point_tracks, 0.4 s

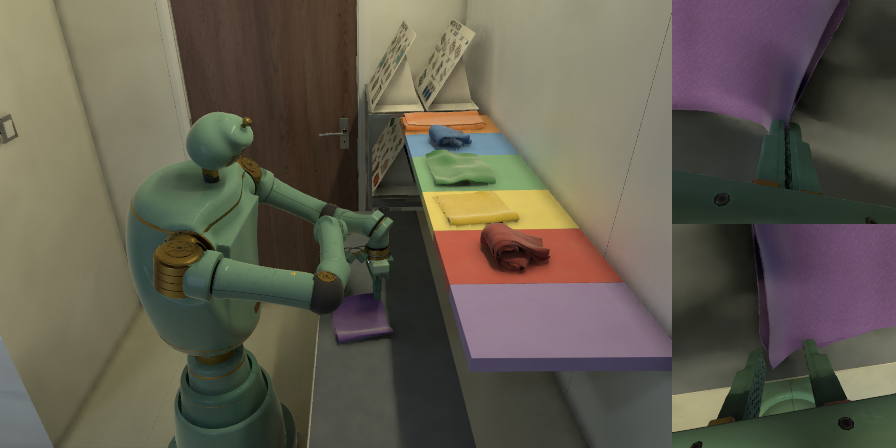R -2 212 1413, 6 92 39, 10 38 -92, 35. L 118 202 1418, 3 93 36, -11 -35 93, 2. Base. Camera 1767, -3 -87 -49
0: (331.7, 259.5, 1.366)
1: (333.5, 291.9, 1.438)
2: (335.4, 301.8, 1.388)
10: (376.1, 255.4, 1.375)
11: (375.3, 291.4, 1.428)
12: (376.7, 295.1, 1.408)
base: (0.000, 0.000, 0.000)

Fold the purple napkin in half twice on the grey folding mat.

0: (332.3, 257.7, 1.373)
1: (333.5, 287.8, 1.455)
2: (336.0, 300.8, 1.392)
10: (376.1, 255.4, 1.375)
11: (375.2, 291.4, 1.429)
12: (376.7, 295.3, 1.407)
